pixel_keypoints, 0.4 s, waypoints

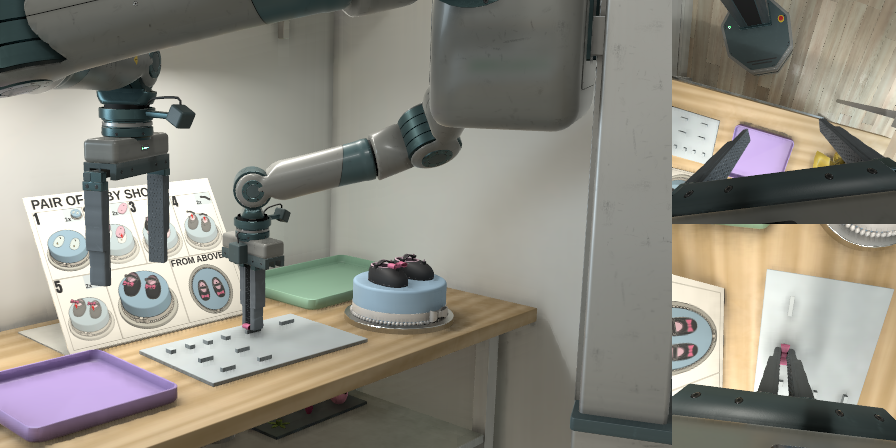R -158 185 1782, -2 98 21, 70 16 -70, 13. L -265 52 1213, -2 98 19, -33 17 -93, 128. Base. Camera 549, 2 -98 -19

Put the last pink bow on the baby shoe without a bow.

R416542499412631498421636500 L293421500 B500500500
